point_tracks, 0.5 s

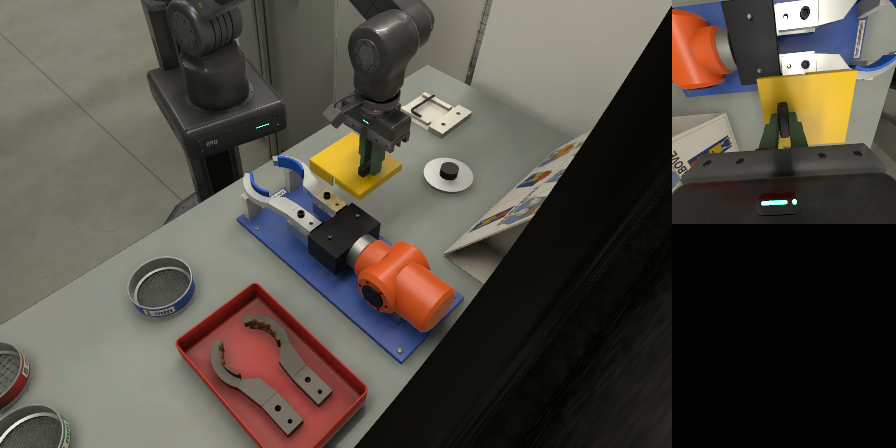R 61 -105 848, -2 65 76, -71 -55 45, 13. Base. Camera 723, 2 -65 -76
0: (375.2, 106.3, 0.756)
1: (376.8, 168.0, 0.840)
2: (362.7, 158.6, 0.855)
base: (0.000, 0.000, 0.000)

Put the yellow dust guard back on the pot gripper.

0: (356.9, 129.1, 0.717)
1: (357.6, 189.5, 0.804)
2: (348.9, 183.3, 0.813)
